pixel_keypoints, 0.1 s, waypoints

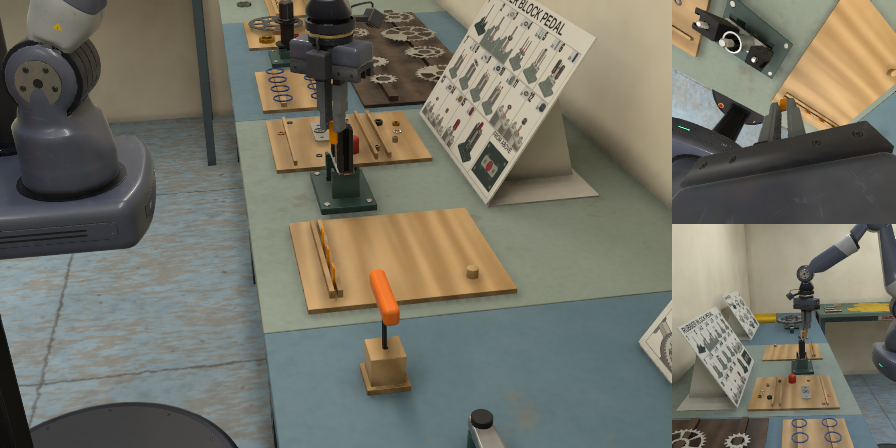R -5 -149 1212, 2 88 47, 86 22 -45, 11. Base. Camera 1456, -2 -88 -47

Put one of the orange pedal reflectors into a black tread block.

R496219502490338500506341503 B500500499
